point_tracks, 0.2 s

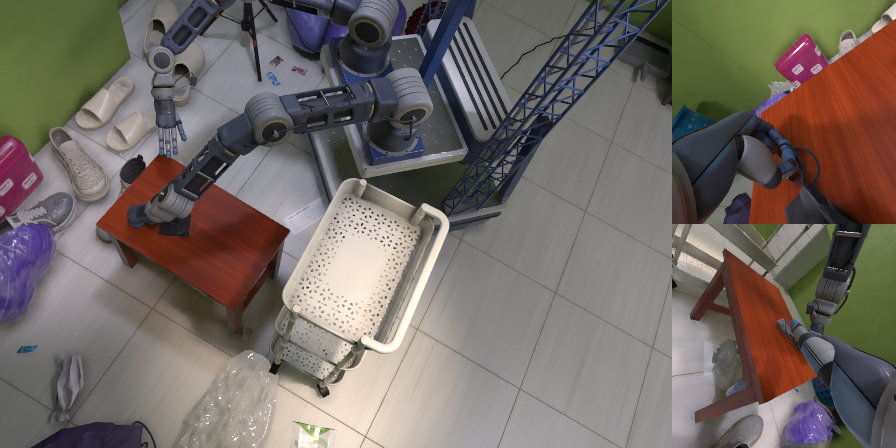R -473 -255 1609, -13 56 82, 16 83 -54, 27, tips 47 87 62, 22 122 80, 4 131 84, -15 119 85. L -539 -6 1563, -17 40 90, 98 11 14, 0, tips 15 -33 91, 16 -43 92, 6 -37 54, -9 -35 49. Camera 1842, 16 -40 -90
0: (166.8, 104.7, 1.511)
1: (171.6, 129.1, 1.622)
2: (171.6, 141.1, 1.597)
3: (0.047, 0.087, 0.062)
4: (0.022, 0.122, 0.080)
5: (0.004, 0.131, 0.084)
6: (-0.015, 0.119, 0.085)
10: (136.7, 202.5, 1.455)
11: (146.9, 221.4, 1.565)
12: (139.6, 220.6, 1.562)
13: (0.015, -0.033, 0.091)
14: (0.016, -0.043, 0.092)
15: (0.006, -0.037, 0.054)
16: (-0.009, -0.035, 0.049)

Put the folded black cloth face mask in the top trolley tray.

0: (166.9, 104.7, 1.511)
1: (171.6, 129.1, 1.622)
2: (171.6, 141.1, 1.597)
5: (0.004, 0.130, 0.085)
6: (-0.015, 0.121, 0.082)
10: (136.1, 201.6, 1.450)
11: (146.4, 220.6, 1.559)
12: (139.0, 219.8, 1.557)
13: (0.016, -0.039, 0.088)
14: (0.017, -0.038, 0.089)
15: (0.005, -0.037, 0.055)
